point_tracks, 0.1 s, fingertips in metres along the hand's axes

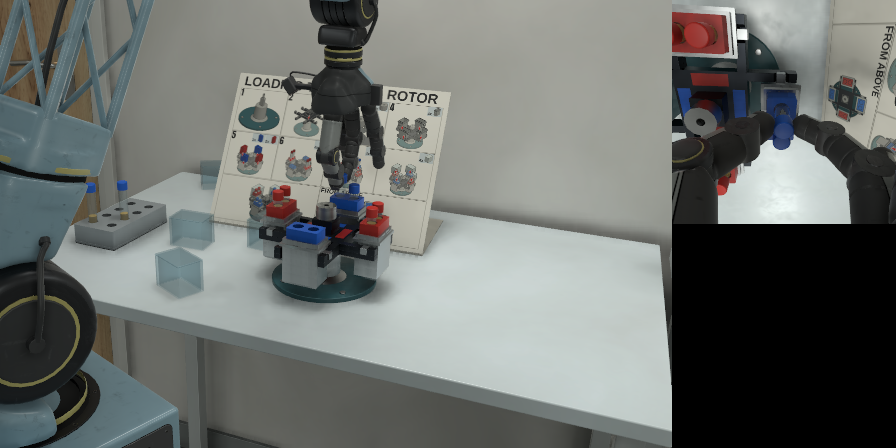R 9 -85 1220, -1 92 40, 40 -36 84, 13, tips 0 -20 175, 30 101 174, 0 17 177, -30 96 176. Base. Camera 514, 3 -93 -36
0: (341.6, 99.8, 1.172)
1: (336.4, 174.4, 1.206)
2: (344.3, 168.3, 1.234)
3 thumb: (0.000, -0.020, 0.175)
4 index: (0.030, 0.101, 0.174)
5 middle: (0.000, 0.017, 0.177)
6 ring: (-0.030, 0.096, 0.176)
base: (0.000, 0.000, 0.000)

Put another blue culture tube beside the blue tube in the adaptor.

0: (341.0, 103.3, 1.173)
1: (337.5, 176.5, 1.213)
2: (342.2, 172.7, 1.230)
3 thumb: (0.000, -0.014, 0.174)
5 middle: (0.000, 0.008, 0.174)
